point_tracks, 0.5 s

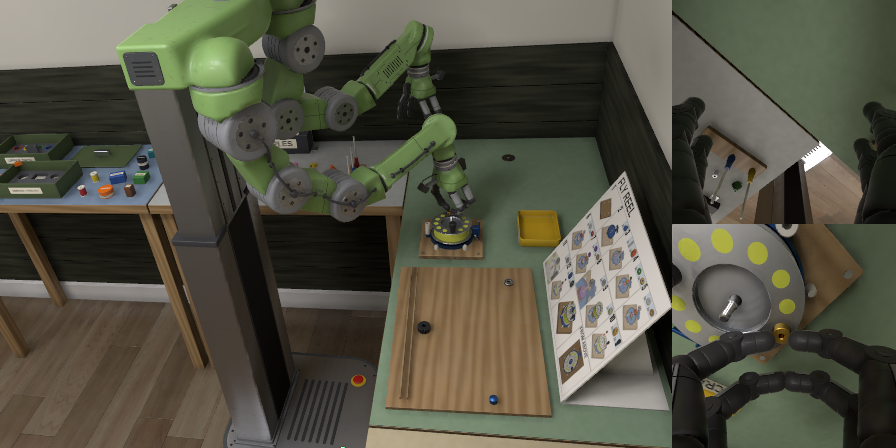R 315 -42 1680, 28 71 64, -51 -45 73, 9, tips 19 -14 131, 18 11 131, -18 6 129, -18 -6 129. L 245 -293 1846, 12 81 58, 54 44 -72, 126, tips 18 74 147, 18 -74 147, -18 -74 147, -18 74 147. Base. Camera 1041, -12 -81 -58
0: (447.1, 172.2, 1.603)
1: (458.3, 209.4, 1.670)
2: (451.2, 204.7, 1.691)
3: (0.019, -0.014, 0.131)
4: (0.018, 0.011, 0.131)
5: (-0.018, 0.006, 0.129)
6: (-0.018, -0.006, 0.129)
10: (417.9, 83.1, 1.777)
11: (436.0, 130.3, 1.793)
12: (404.2, 113.9, 1.899)
13: (0.018, 0.074, 0.147)
14: (0.018, -0.074, 0.147)
15: (-0.018, -0.074, 0.147)
16: (-0.018, 0.074, 0.147)
base: (0.000, 0.000, 0.000)

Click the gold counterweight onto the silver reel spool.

0: (447.1, 172.5, 1.604)
1: (459.4, 210.5, 1.667)
2: (450.0, 204.2, 1.695)
3: (0.019, -0.018, 0.130)
4: (0.018, 0.017, 0.130)
5: (-0.018, 0.015, 0.130)
6: (-0.018, -0.015, 0.130)
10: (418.0, 83.1, 1.777)
11: (436.1, 130.3, 1.793)
12: (404.2, 113.9, 1.899)
